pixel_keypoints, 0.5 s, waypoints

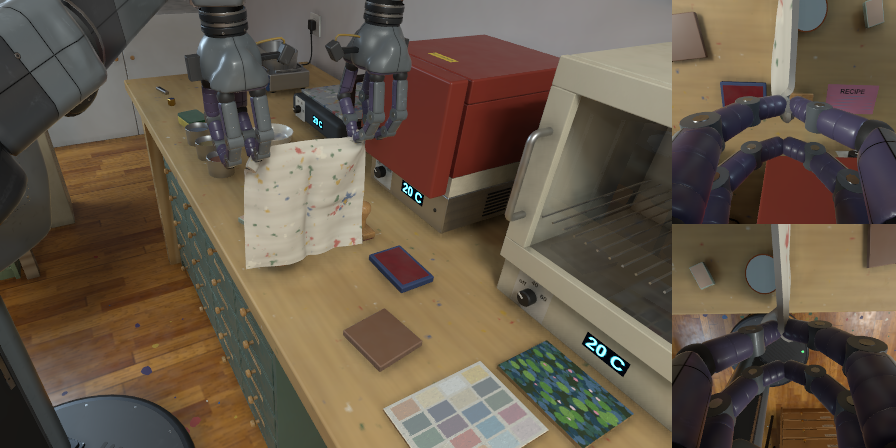R -143 -104 711, 0 81 58, 50 50 -71, 0, tips 21 -10 173, 22 7 172, -22 6 172, -22 -7 172. L 54 -157 810, -9 84 54, -50 -51 71, 0, tips 21 12 174, 22 -7 172, -22 -7 171, -22 6 171. Camera 568, 5 -83 -56

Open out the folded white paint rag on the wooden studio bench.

R395279500t501523488i500469481m500469482r500531481 L540257500527360500533366500t501477487i500530481m500529483r500471483
